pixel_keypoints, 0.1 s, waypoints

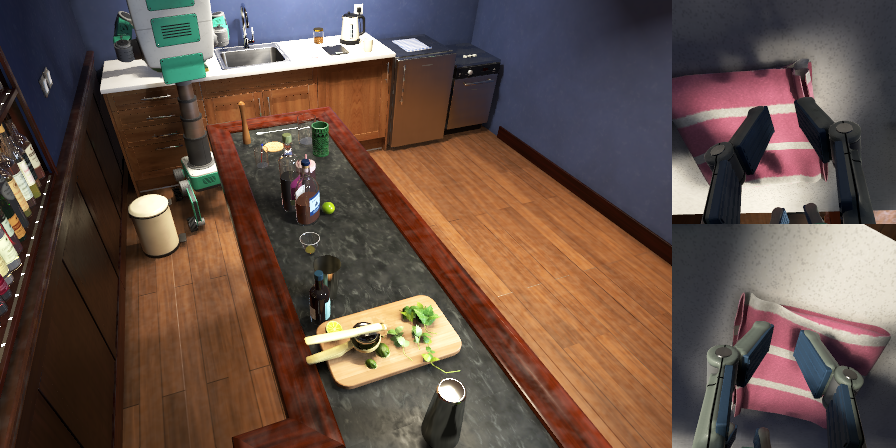R -1119 -1123 3182, 0 78 62, -87 31 -39, 20. L -1165 -1190 3267, 0 78 62, 87 -30 38, 20. Base. Camera 2069, -1 -78 -62

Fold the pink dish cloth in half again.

R338238499345263499339265499 L336231499343256499337257499 B501500500
